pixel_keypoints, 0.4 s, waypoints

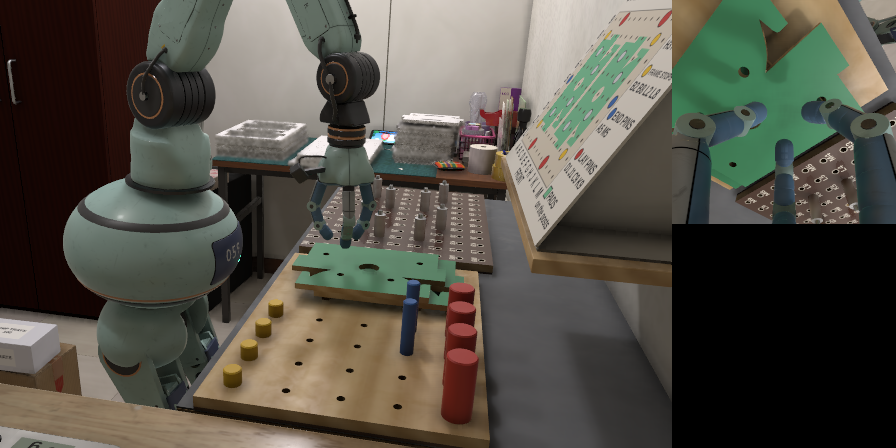R 12 16 996, -3 94 33, -12 -33 94, 36, tips 0 -25 147, 23 13 146, -22 13 147. Base. Camera 1311, 3 -95 -32

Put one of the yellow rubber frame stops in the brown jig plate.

R445462367446594365444569378t500499500i500500500m500500499
